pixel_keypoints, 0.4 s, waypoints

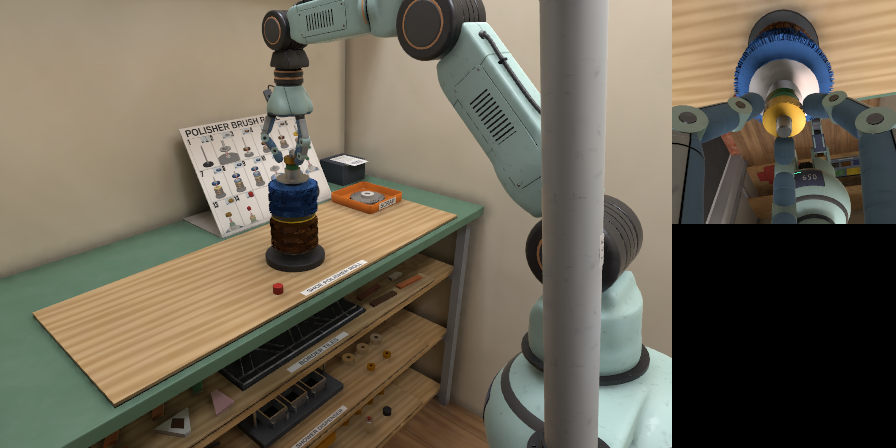R -95 -147 1040, 0 92 40, 99 -4 10, 36, tips 0 -26 147, 22 13 147, -23 13 146. Base. Camera 535, 0 -92 -40

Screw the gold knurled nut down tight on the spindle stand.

R453312501446402479463392520t500499500i503501500m499501500 B500500500
